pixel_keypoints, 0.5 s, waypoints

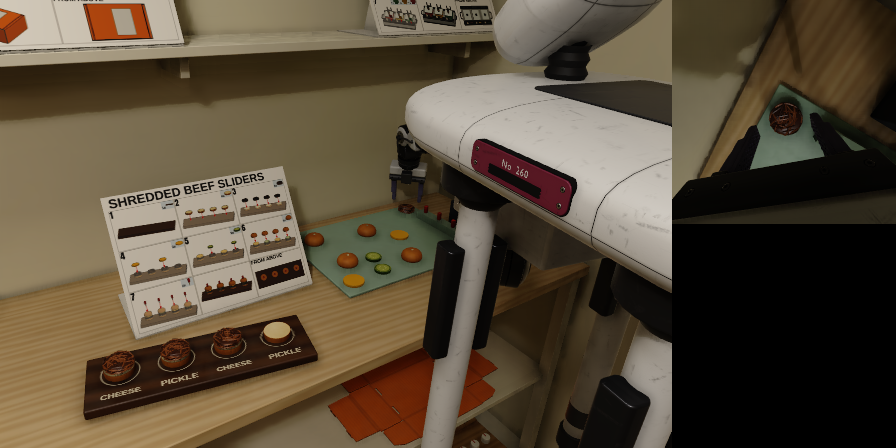R 229 -89 1605, 4 79 62, 97 13 -23, 71. Base. Camera 673, 2 -90 -43

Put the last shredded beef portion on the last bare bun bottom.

R570425510553469510584474509
